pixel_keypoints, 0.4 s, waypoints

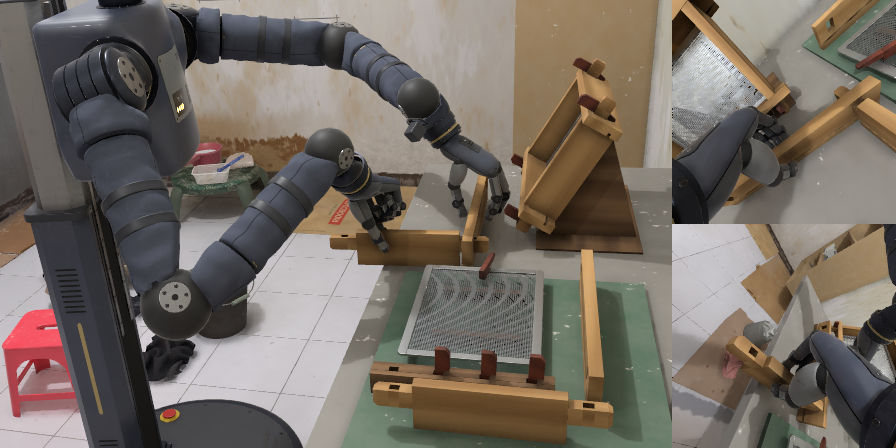R 82 25 1277, 40 87 29, 26 -41 87, 7, tips 15 28 124, 16 54 126, 7 45 63, -10 42 56, -22 41 51. L 247 -22 1345, 6 91 41, -94 -8 33, 30, tips 15 -24 124, 20 -69 125, 4 -69 125, -13 -70 122, -28 -72 109. Camera 1413, -8 -91 -41

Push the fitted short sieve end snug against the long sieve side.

R523425498549524500552517496t501511497i502488496m500500500r499501500l500501500 L639383500623478500655481499t500500500i499499500m500500500r500500500l500500500
